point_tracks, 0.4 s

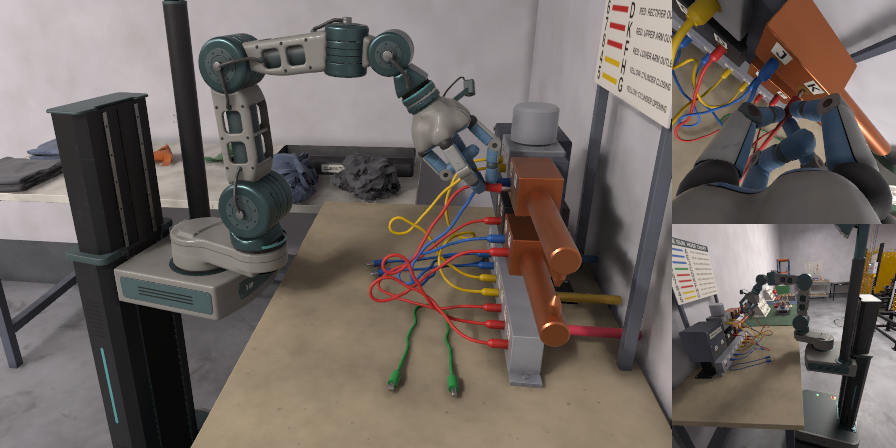R 241 -71 988, 58 79 20, -21 37 -90, 3, tips 0 -12 158, 23 0 157, 0 10 157, 23 0 98. Base. Camera 601, -2 -93 -38
0: (437.7, 123.4, 0.964)
1: (475.8, 179.3, 0.998)
2: (476.0, 183.4, 0.978)
3: (0.000, -0.012, 0.158)
4: (0.023, 0.000, 0.157)
5: (0.000, 0.010, 0.157)
6: (0.023, 0.000, 0.098)
base: (0.000, 0.000, 0.000)

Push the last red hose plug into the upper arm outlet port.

0: (438.8, 124.9, 0.964)
1: (476.9, 181.1, 0.997)
2: (477.1, 184.7, 0.979)
3: (0.000, 0.001, 0.151)
4: (0.021, 0.000, 0.156)
5: (0.000, -0.004, 0.149)
6: (0.023, 0.000, 0.099)
